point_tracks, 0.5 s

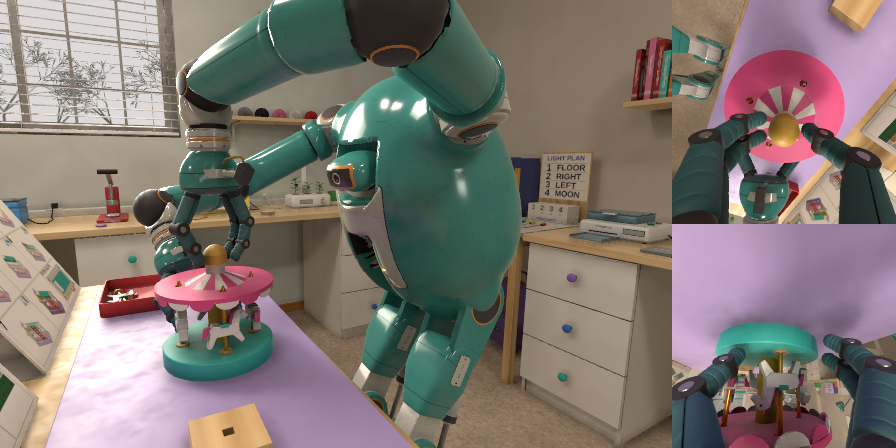R -216 151 657, 54 77 -34, 62 -9 78, 86, tips 0 -52 145, 12 51 146, -12 51 147. L -178 42 573, 1 99 16, -63 13 -77, 38, tips 0 28 145, 12 -27 146, -12 -27 147. Base. Camera 298, 0 -99 -16
0: (177.8, 255.7, 0.697)
1: (177.4, 321.8, 0.616)
2: (232.4, 304.6, 0.698)
3: (0.000, -0.052, 0.145)
4: (0.012, 0.051, 0.146)
5: (-0.012, 0.051, 0.147)
10: (209.4, 169.3, 0.554)
11: (196.4, 255.5, 0.551)
12: (230.5, 248.2, 0.595)
13: (0.000, 0.028, 0.145)
14: (0.012, -0.027, 0.146)
15: (-0.012, -0.027, 0.147)
base: (0.000, 0.000, 0.000)

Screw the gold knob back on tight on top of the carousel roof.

0: (177.5, 259.7, 0.698)
1: (178.7, 327.0, 0.620)
2: (233.0, 307.6, 0.701)
3: (0.000, -0.051, 0.146)
10: (209.4, 169.7, 0.554)
11: (202.2, 255.8, 0.551)
12: (224.8, 248.6, 0.596)
13: (0.000, 0.027, 0.145)
14: (0.012, -0.020, 0.146)
15: (-0.012, -0.018, 0.147)
